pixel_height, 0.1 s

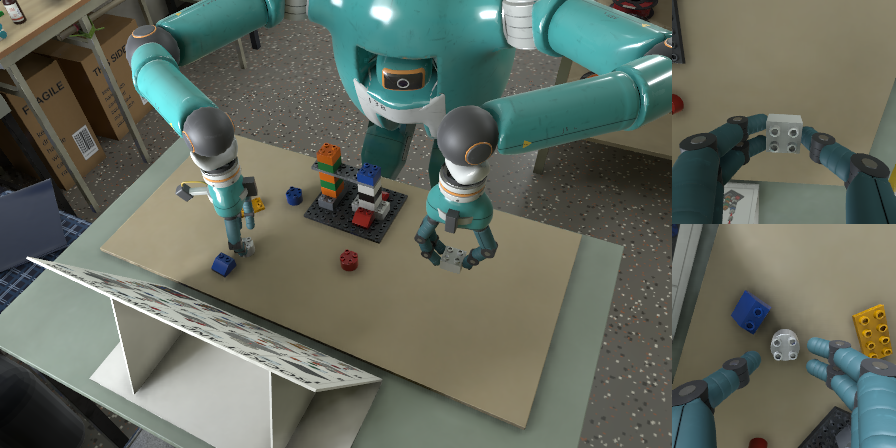R -226 731 634, 0 100 0, -6 0 100, 43, tips 0 -31 145, 12 30 146, -12 29 146. L 123 672 519, 1 100 0, 90 0 -43, 27, tips 0 22 145, 12 -22 146, -12 -22 147. Base. Camera 784, -6 75 66, 100 8 0

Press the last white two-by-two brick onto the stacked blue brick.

R242234054500500500501t500500500i500500500m500499500 L440239121501501501485t500489497i500509498m500509498 B500500500
